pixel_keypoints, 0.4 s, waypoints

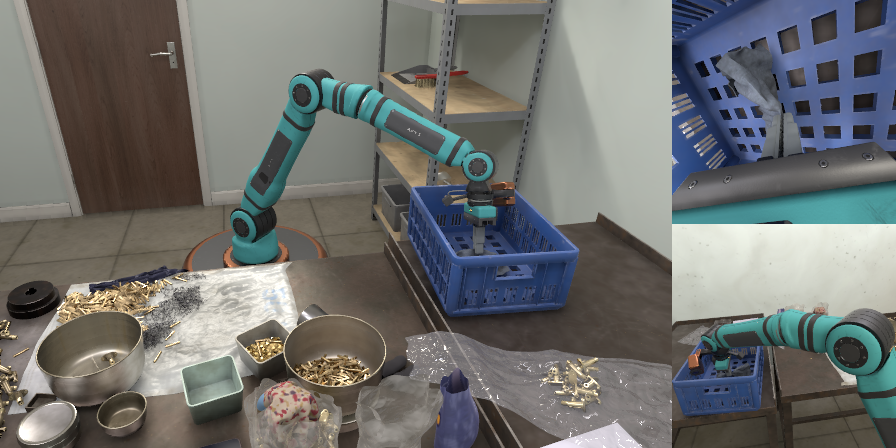R 387 67 1332, 2 98 17, -10 -17 98, 3. Camera 1511, 1 -88 -47

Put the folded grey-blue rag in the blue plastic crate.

R641468503639532516635527521
